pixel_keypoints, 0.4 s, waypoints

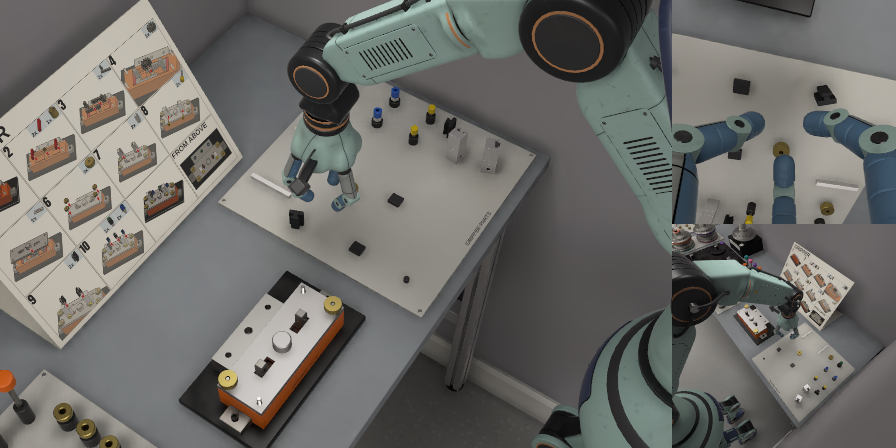R -14 -47 1320, -1 59 81, -61 -64 46, 35, tips 0 -25 146, 22 13 147, -22 13 146. Base. Camera 1153, 0 -58 -81

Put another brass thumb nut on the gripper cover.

R515343566527430567498412557t500500500i500500500m500500500 B500500500
